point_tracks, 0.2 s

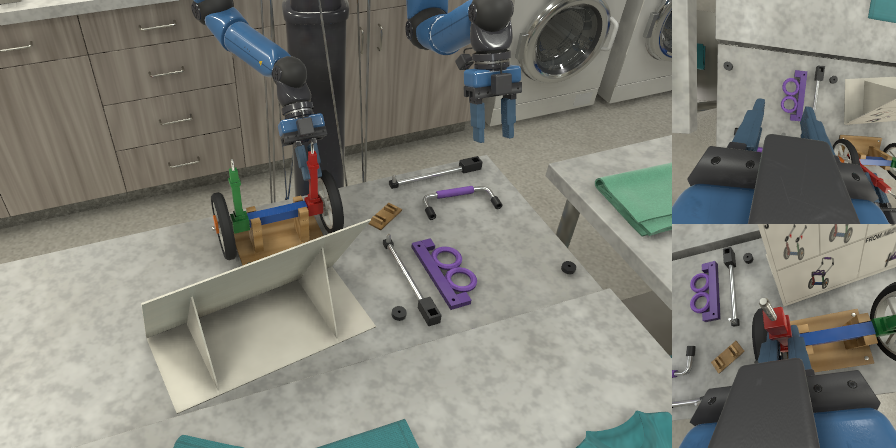R -52 -110 1428, 22 98 -1, -95 21 -24, 15. L 300 -173 1248, 10 94 31, -96 17 -20, 50. Base. Camera 1062, 0 -73 -68
0: (298.9, 118.9, 1.430)
1: (318.6, 170.9, 1.432)
2: (303.2, 174.0, 1.424)
10: (491.1, 68.2, 1.211)
11: (475.5, 135.0, 1.241)
12: (509.2, 129.9, 1.256)
base: (0.000, 0.000, 0.000)

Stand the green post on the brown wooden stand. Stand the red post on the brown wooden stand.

0: (298.7, 119.6, 1.431)
1: (316.5, 172.0, 1.433)
2: (304.5, 174.4, 1.426)
10: (491.0, 68.2, 1.211)
11: (475.5, 134.9, 1.241)
12: (509.1, 129.8, 1.256)
